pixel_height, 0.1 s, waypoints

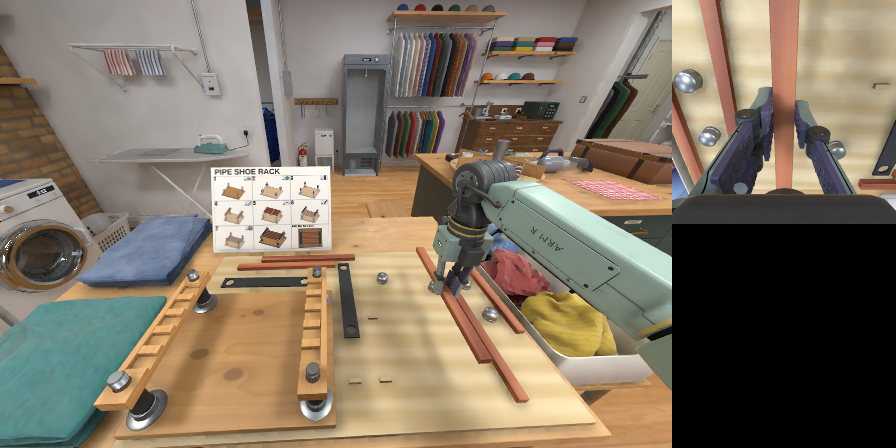R 244 382 353, 0 100 0, -100 0 -4, 19. Base. Camera 510, 0 52 85, 100 0 0

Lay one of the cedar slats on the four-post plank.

R444286128501500500481 B500500500
